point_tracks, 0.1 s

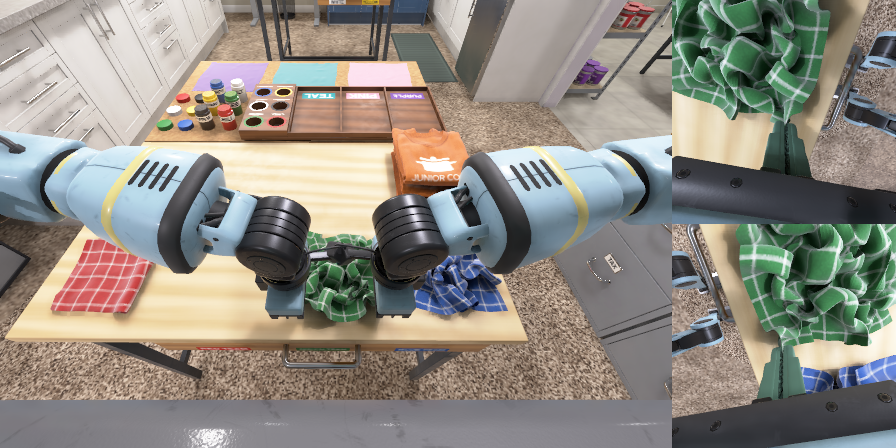R 79 128 475, 0 55 83, 0 -83 55, 2. L -69 130 477, 0 56 83, -1 83 -56, 2. Base. Head 0 53. Camera 1274, 0 -61 -80
0: (392.6, 267.5, 0.375)
1: (380.9, 302.2, 0.469)
2: (379.7, 290.0, 0.481)
10: (286.1, 268.7, 0.377)
11: (295.6, 303.2, 0.471)
12: (296.7, 290.9, 0.483)
base: (0.000, 0.000, 0.000)
head: (0.000, 0.921)

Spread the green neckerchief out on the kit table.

0: (395.5, 249.9, 0.362)
1: (382.9, 290.6, 0.454)
2: (381.5, 277.2, 0.468)
10: (280.0, 251.6, 0.360)
11: (291.0, 292.3, 0.453)
12: (292.4, 278.3, 0.467)
